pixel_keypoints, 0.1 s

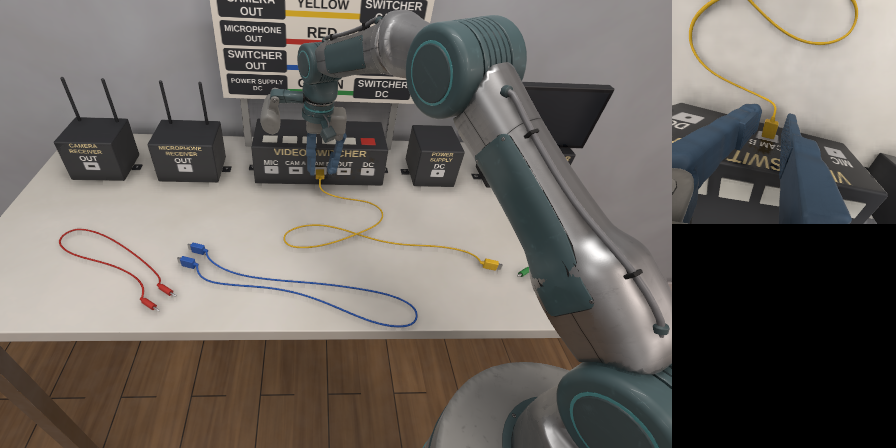R -50 -133 955, -9 73 68, -100 -4 -9, 29. Base. Camera 637, 5 -73 -68

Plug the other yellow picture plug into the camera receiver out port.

R484347493491417493471415494 B500500500
